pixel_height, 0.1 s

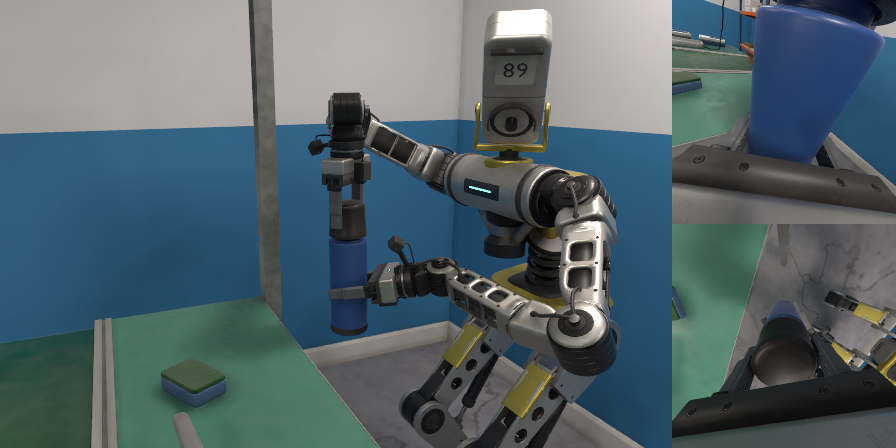R 20 240 1019, 0 100 1, 50 -1 86, 72. L 6 385 1024, -95 18 24, 25 0 97, 72. Camera 476, 0 24 97, 100 1 0

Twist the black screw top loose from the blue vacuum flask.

R346217237498444500490 L340285092500507501490
